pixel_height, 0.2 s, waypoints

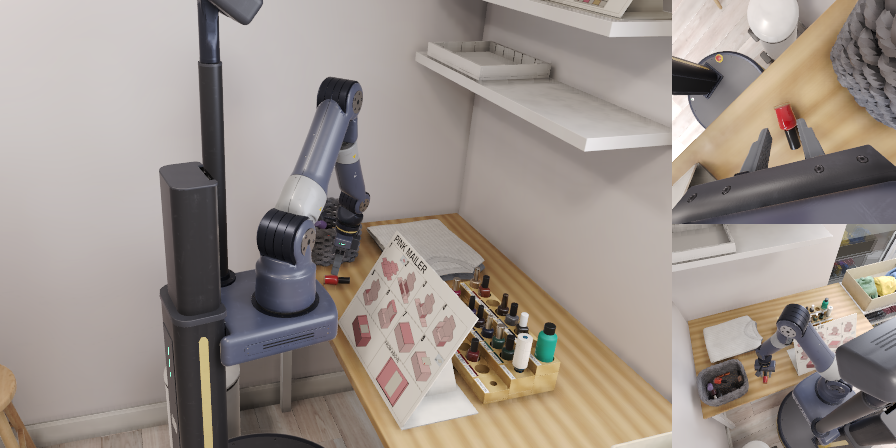R 43 972 1715, -19 98 0, 12 2 99, 38. Base. Camera 1034, 2 44 90, 100 -4 0

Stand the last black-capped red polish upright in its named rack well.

R339267060501500529498 B500500500
